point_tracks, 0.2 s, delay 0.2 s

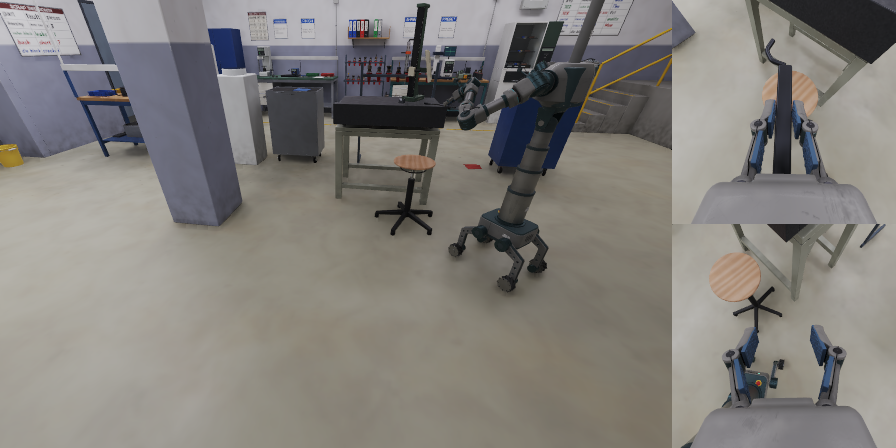R 1255 -940 2016, -44 36 82, 76 -33 55, 68. L 771 -836 1942, -38 15 91, 87 -27 41, 21. Base. Camera 1459, 0 -84 -54
0: (526.0, 79.5, 1.918)
1: (506.7, 93.0, 1.992)
2: (511.8, 92.1, 2.041)
10: (459.9, 92.5, 1.832)
11: (448.3, 102.2, 1.950)
12: (444.1, 102.7, 1.933)
base: (0.000, 0.000, 0.000)

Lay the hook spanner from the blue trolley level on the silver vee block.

0: (525.9, 79.5, 1.918)
1: (506.6, 93.0, 1.993)
2: (511.7, 92.1, 2.041)
10: (459.8, 92.5, 1.833)
11: (447.2, 102.2, 1.946)
12: (445.2, 102.5, 1.938)
base: (0.071, -0.079, 0.032)
